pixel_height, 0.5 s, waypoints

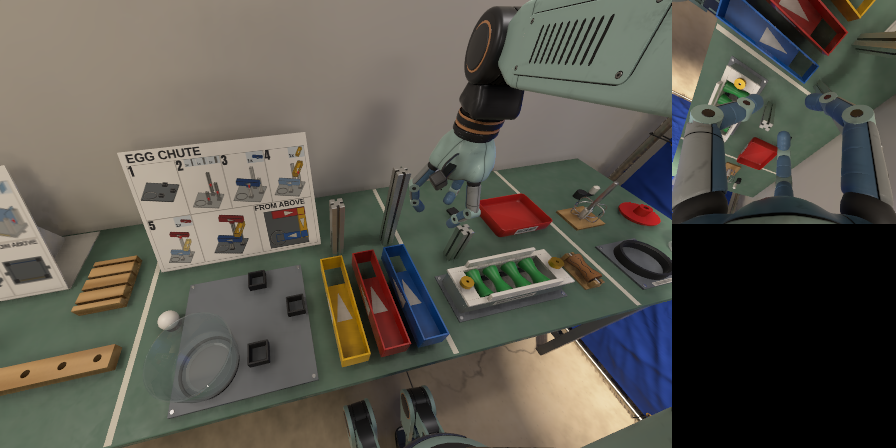R 196 330 338, -1 100 -1, -32 0 95, 55, tips 0 -35 147, 31 18 147, -30 17 146. Base. Head -12 48. Camera 574, 0 74 67, 100 0 0

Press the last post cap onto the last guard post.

R478175209500485499500i501501500m499500500 B500500500 E501500
